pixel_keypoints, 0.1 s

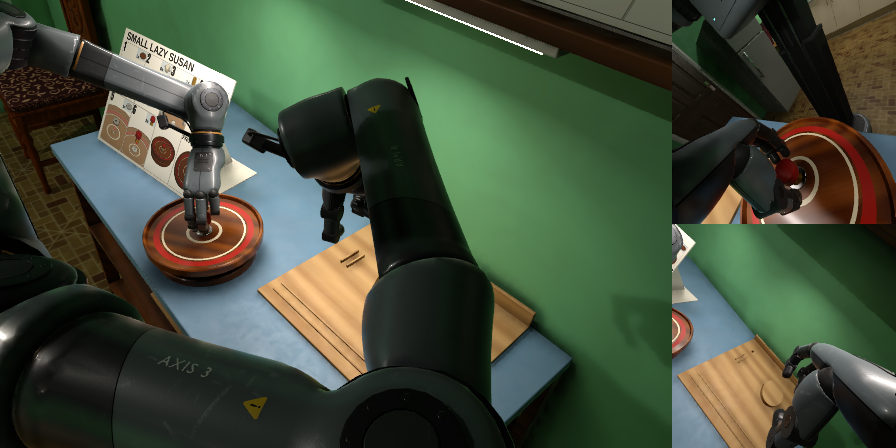R 20 -1 711, -5 76 65, 55 -52 65, 27, tips 17 17 108, 27 76 109, 6 44 75, -13 40 67. L -266 -18 1046, -5 76 65, -5 -65 76, 46, tips 17 -16 123, 26 -78 125, 6 -78 125, -13 -40 66. Base. Camera 776, 4 -76 -65

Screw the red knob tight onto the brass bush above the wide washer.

R520385500503512498524483502t500499500i500501500m500500499r500500499 L358411500368472498364501502t500496500i500504500m500504500r500499499
